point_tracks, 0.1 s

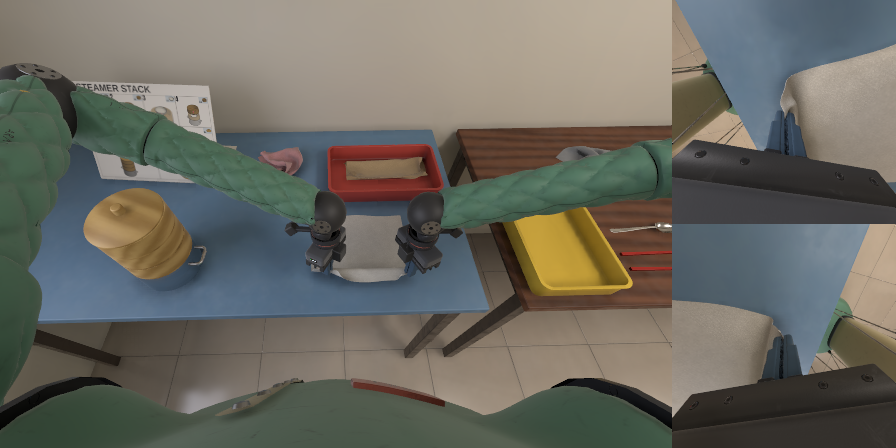R 190 119 763, 0 67 74, 45 66 -60, 2. L -22 116 770, 0 67 74, 48 -65 59, 2. Base. Head 0 55. Camera 753, 0 -57 -82
0: (419.0, 239.7, 0.674)
1: (406.8, 266.1, 0.770)
2: (411.9, 272.6, 0.756)
10: (325.3, 238.4, 0.681)
11: (328.5, 264.6, 0.776)
12: (324.2, 270.9, 0.764)
base: (0.000, 0.000, 0.000)
head: (0.002, 0.959)

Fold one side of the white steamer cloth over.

0: (418.4, 233.1, 0.681)
1: (406.6, 261.5, 0.774)
2: (411.2, 267.9, 0.759)
10: (325.6, 232.2, 0.687)
11: (327.9, 260.6, 0.779)
12: (324.6, 266.3, 0.766)
